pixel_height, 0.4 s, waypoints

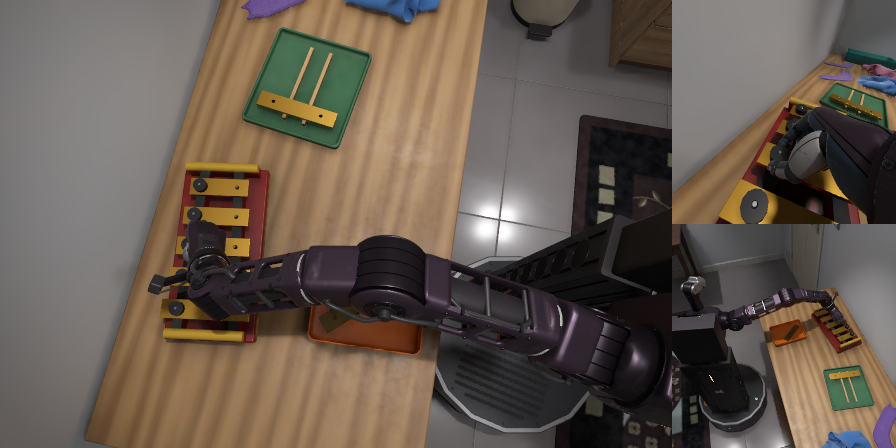R -278 808 170, -52 86 3, 5 0 100, 13, tips 13 22 104, 13 57 106, 6 37 54, -8 34 49, -18 34 44. Base. Camera 892, -1 97 25, 100 1 0

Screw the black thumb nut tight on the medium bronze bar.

R188242084500423500504t500497500i500503500m500500504r500500502l500500501
